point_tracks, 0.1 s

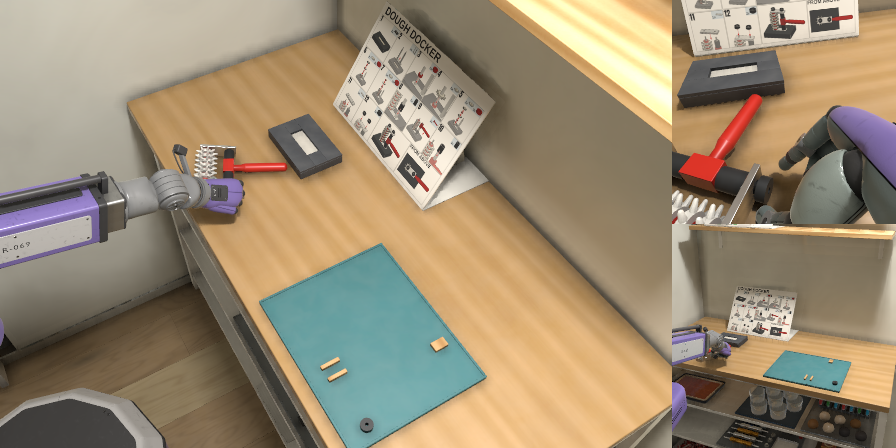R -249 -78 1524, -15 0 99, 99 3 15, 20, tips 15 21 122, 15 75 123, 6 36 87, -9 31 78, -18 33 70. Base. Camera 1172, 0 -63 -78
0: (225.4, 186.0, 1.405)
1: (217.6, 188.7, 1.521)
2: (235.1, 189.3, 1.527)
3: (0.015, 0.021, 0.122)
4: (0.015, 0.075, 0.123)
5: (0.006, 0.036, 0.087)
6: (-0.009, 0.031, 0.078)
7: (-0.018, 0.033, 0.070)
base: (0.000, 0.000, 0.000)

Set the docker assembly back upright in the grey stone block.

0: (225.0, 185.6, 1.411)
1: (217.3, 188.2, 1.527)
2: (234.6, 188.9, 1.533)
7: (-0.018, 0.033, 0.071)
